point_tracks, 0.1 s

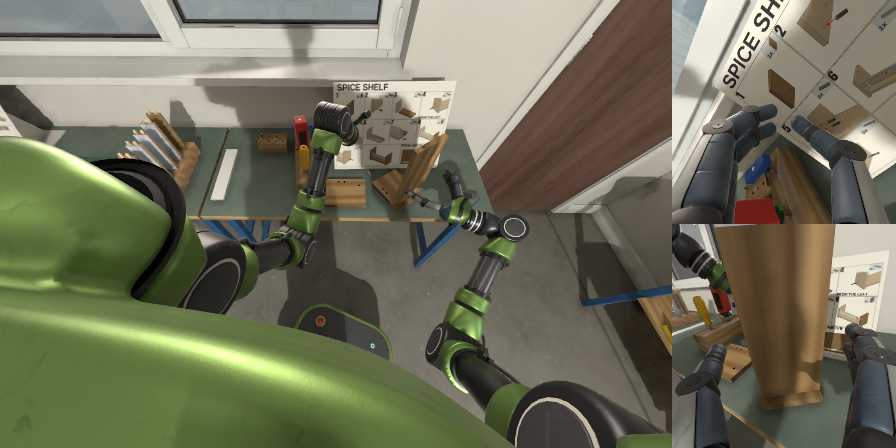R 286 -122 684, -47 -75 45, 88 -42 22, 126, tips 0 -75 145, 12 74 147, -12 74 147. L 33 -360 770, 2 -65 76, 53 65 54, 15, tips 0 16 145, 12 -16 147, -12 -16 147. Base. Camera 709, 0 -47 -88
0: (457.0, 211.7, 0.630)
1: (409.3, 192.4, 0.669)
2: (447.1, 174.0, 0.700)
3: (0.000, -0.075, 0.145)
4: (0.012, 0.074, 0.147)
5: (-0.012, 0.074, 0.147)
10: (345.2, 129.9, 0.678)
11: (347.3, 122.8, 0.779)
12: (342.1, 113.6, 0.760)
13: (0.000, 0.016, 0.145)
14: (0.012, -0.016, 0.147)
15: (-0.012, -0.016, 0.147)
base: (0.000, 0.000, 0.000)

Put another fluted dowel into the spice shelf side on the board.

0: (457.0, 211.7, 0.630)
1: (409.4, 192.4, 0.669)
2: (447.1, 174.0, 0.700)
3: (0.000, -0.075, 0.146)
5: (-0.012, 0.074, 0.146)
10: (330.9, 117.9, 0.672)
11: (339.6, 106.4, 0.759)
12: (338.1, 95.3, 0.733)
15: (-0.012, -0.016, 0.146)
